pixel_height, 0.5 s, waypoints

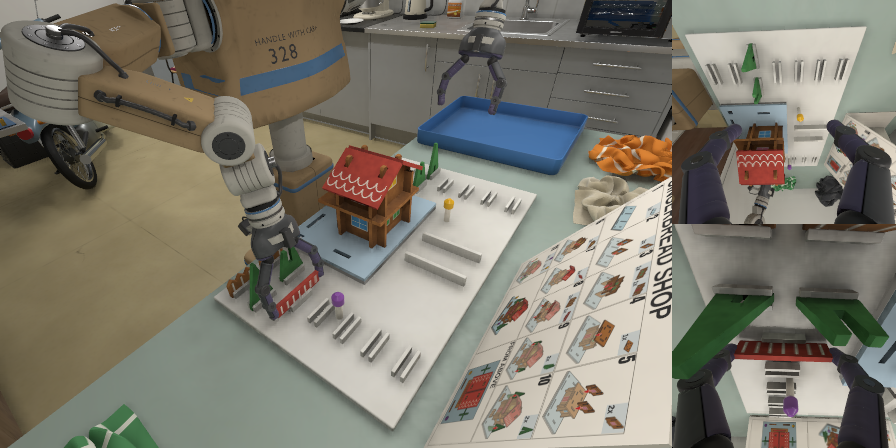R -103 485 444, 21 97 -16, 62 0 78, 104, tips 0 -61 147, 0 59 147. L 272 297 803, -22 94 -27, 79 1 -62, 100, tips 0 59 146, 0 -58 146. Base. Camera 528, -4 61 79, 100 7 0

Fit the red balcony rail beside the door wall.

R293273079500500500485t500528500i500458497 L465102231500500500499t500500500i500500500 B500500500
